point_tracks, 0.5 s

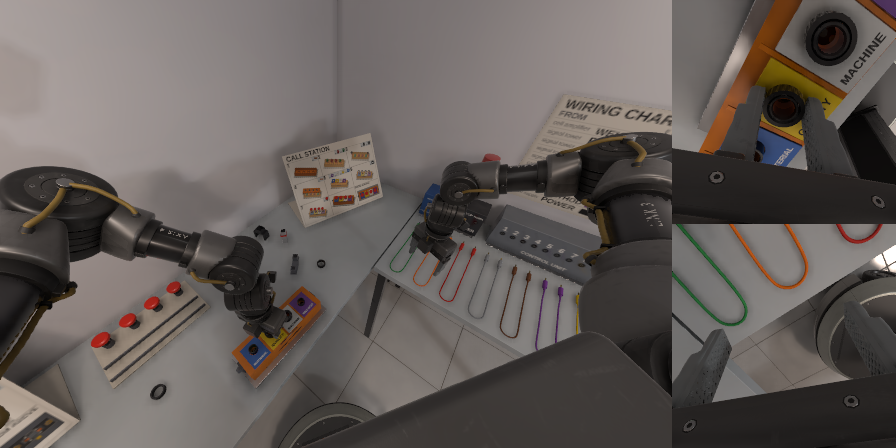R 275 114 713, 0 71 71, 53 60 -60, 89. L -175 283 609, 0 70 71, 92 27 -27, 31. Base. Camera 1458, 0 -70 -71
0: (435.1, 233.4, 0.629)
1: (410.6, 247.7, 0.746)
2: (437.3, 272.2, 0.680)
10: (258.3, 309.7, 0.524)
11: (277.3, 333.0, 0.603)
12: (261.2, 325.6, 0.616)
base: (0.000, 0.000, 0.000)

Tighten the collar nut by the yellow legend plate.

0: (435.0, 233.4, 0.628)
1: (410.5, 247.7, 0.746)
2: (437.2, 272.3, 0.680)
10: (258.2, 309.9, 0.524)
11: (268.0, 333.6, 0.602)
12: (269.1, 325.8, 0.616)
base: (0.000, 0.000, 0.001)
